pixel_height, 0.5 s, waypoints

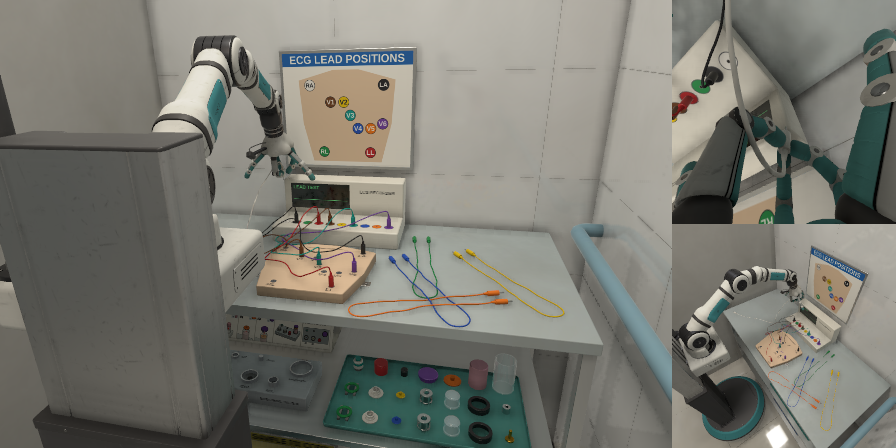R -184 379 1496, 8 94 32, 22 -33 92, 14, tips 0 -11 129, 110 -36 130, 7 12 131, -12 17 141, -111 -36 129. Base. Camera 570, -1 35 94, 100 3 0

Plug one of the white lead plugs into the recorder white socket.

R285195139466499518486t500505495i501500499m497491493r500500500l499500499 B500500500
